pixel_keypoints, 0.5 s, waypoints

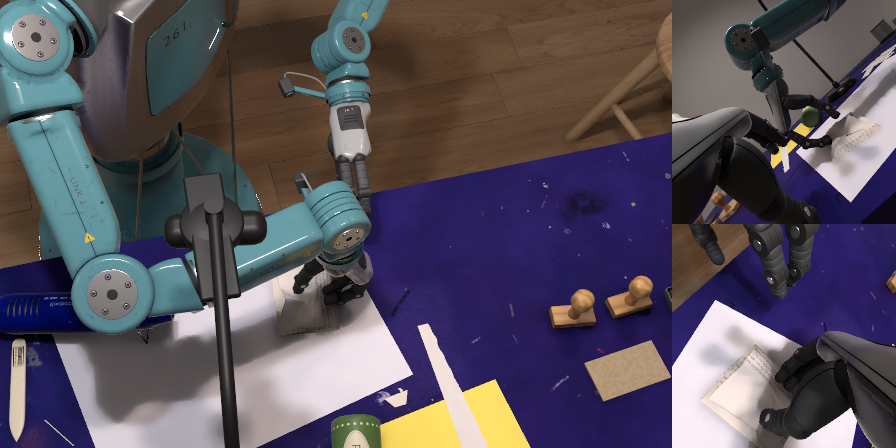R -29 93 1411, -57 50 66, 80 17 57, 35, tips 15 22 124, 21 72 126, 4 72 126. L 20 -36 1450, 5 89 45, -18 -44 88, 79, tips 15 0 124, 21 -94 126, 4 -93 125. Camera 2065, 7 -48 -88

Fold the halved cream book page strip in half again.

R530528492463586492498594494t500499501i500500500m500501501 L509347500506441501519484499t500500500i500500500m500501500
